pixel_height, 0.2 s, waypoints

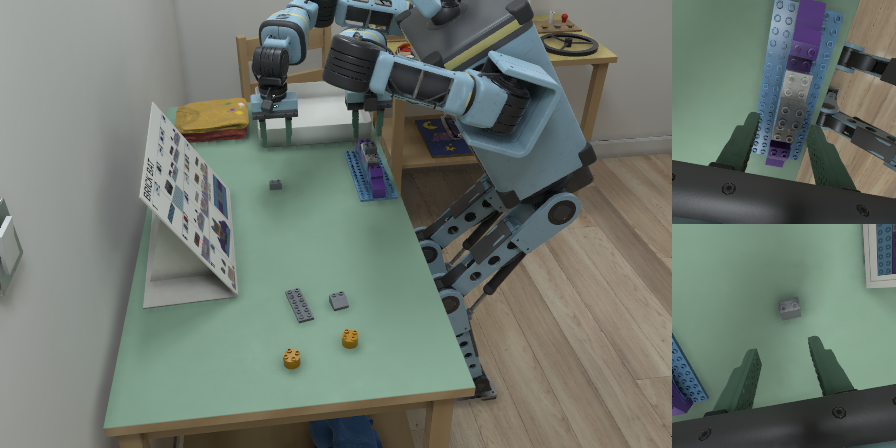R -159 767 1466, 0 100 0, -99 0 -14, 49. L 71 763 1505, -1 100 0, 99 1 13, 48. Base. Camera 893, -1 57 82, 100 1 0

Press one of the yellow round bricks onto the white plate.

R276140125 L366118173500503500500 B500500500
